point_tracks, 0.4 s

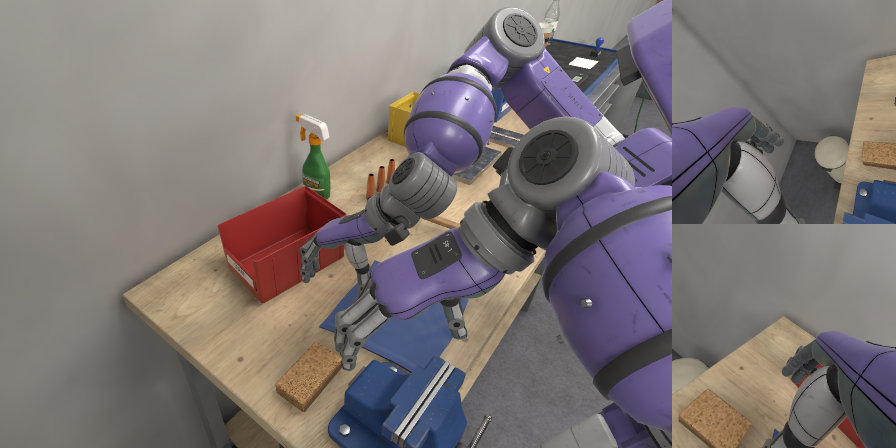R -2 95 707, -9 87 49, -90 -28 34, 82, tips 15 -2 125, 21 95 126, 4 95 125, -12 96 122. L 70 113 455, 0 79 62, 99 -6 8, 96, tips 15 12 123, 21 -106 124, 4 -106 125, -13 -107 122. Camera 698, 0 -79 -62
0: (340.7, 216.9, 0.648)
1: (362.8, 293.1, 0.690)
2: (305.7, 272.1, 0.724)
3: (0.015, -0.002, 0.125)
4: (0.021, 0.095, 0.126)
5: (0.004, 0.095, 0.125)
6: (-0.012, 0.096, 0.122)
10: (416.0, 245.1, 0.380)
11: (457.1, 328.5, 0.459)
12: (346.6, 337.5, 0.450)
13: (0.015, 0.012, 0.123)
14: (0.021, -0.106, 0.124)
15: (0.004, -0.106, 0.125)
16: (-0.013, -0.107, 0.122)

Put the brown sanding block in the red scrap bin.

0: (315.0, 274.8, 0.650)
1: (331.4, 352.9, 0.681)
2: (281.6, 321.9, 0.728)
4: (0.021, 0.095, 0.125)
6: (-0.013, 0.096, 0.122)
10: (416.0, 245.7, 0.380)
11: (457.2, 328.8, 0.459)
12: (346.7, 337.9, 0.450)
